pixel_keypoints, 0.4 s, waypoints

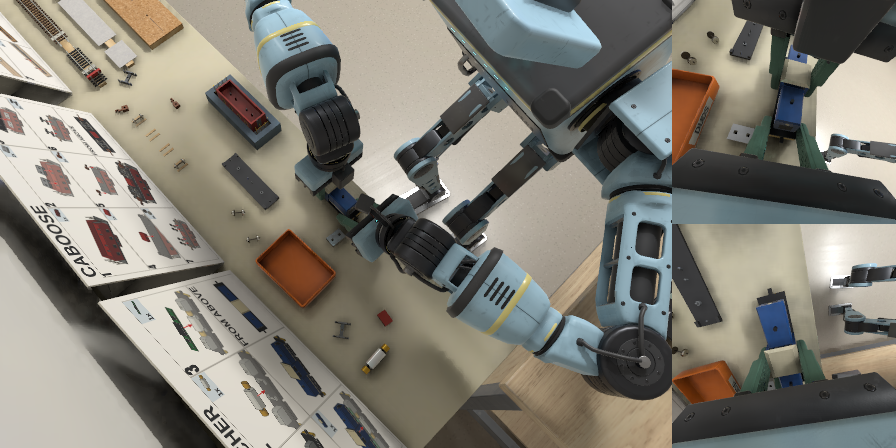R -13 -70 929, -2 34 94, 74 -63 24, 36. L 30 -21 929, -49 -28 83, 74 -64 23, 35. Camera 888, 1 -34 -94

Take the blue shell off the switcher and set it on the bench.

R492393494488444500496435490 L553510500519476496511487504
